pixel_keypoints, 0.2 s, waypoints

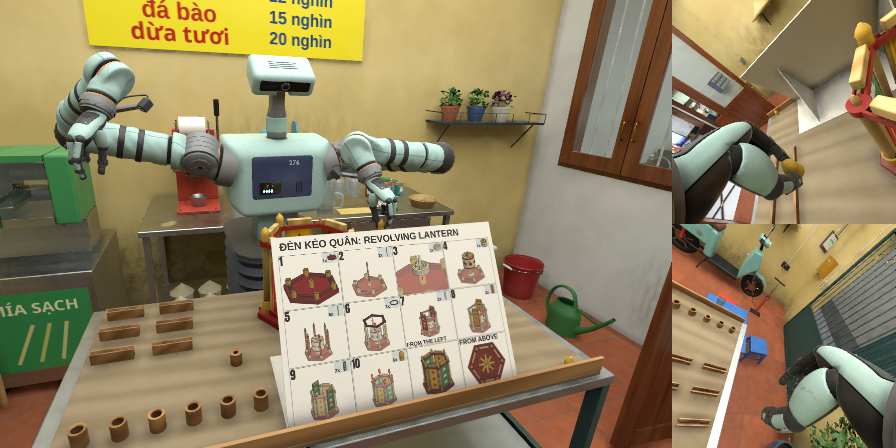R -475 -102 769, -4 94 33, -22 32 -92, 20, tips 12 17 104, 13 62 105, 6 36 62. L 114 2 973, 1 95 30, -72 -20 67, 5, tips 13 -27 104, 13 -52 105, 5 -37 56. Base. Camera 510, 3 -94 -33

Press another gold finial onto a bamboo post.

R246325499266417503248424496t500500500i500500500m500500500 L544418487540490485546491491t501492498i501507498m500499498 B500500500
